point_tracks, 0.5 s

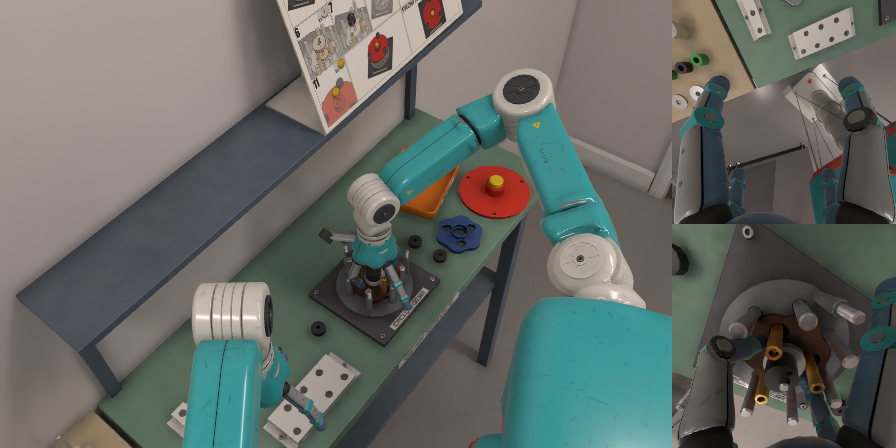R 74 98 1285, 5 64 76, 82 -47 34, 47, tips 0 -30 123, 96 0 109, 0 30 123, -96 0 109. L -90 228 831, 5 64 77, 27 -75 61, 126, tips 0 73 123, 73 0 123, 0 -73 123, -73 0 123. Camera 1100, -5 -64 -77
0: (373.1, 234.8, 1.193)
1: (359.6, 283.4, 1.274)
2: (387.8, 265.8, 1.296)
3: (0.000, -0.030, 0.123)
4: (0.096, 0.000, 0.109)
5: (0.000, 0.030, 0.123)
6: (-0.096, 0.000, 0.109)
10: (247.0, 361.2, 0.739)
11: (280.7, 356.9, 0.875)
12: (241.3, 466.1, 0.786)
13: (0.000, 0.073, 0.123)
14: (0.073, 0.000, 0.123)
15: (0.000, -0.073, 0.123)
16: (-0.073, 0.000, 0.123)

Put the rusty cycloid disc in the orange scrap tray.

0: (373.2, 234.8, 1.193)
1: (364.8, 280.2, 1.278)
2: (382.9, 268.9, 1.292)
3: (0.000, -0.022, 0.121)
4: (0.095, 0.000, 0.110)
5: (0.000, 0.019, 0.121)
6: (-0.095, 0.000, 0.110)
10: (247.0, 361.2, 0.739)
11: (280.8, 356.9, 0.875)
12: (241.3, 466.0, 0.786)
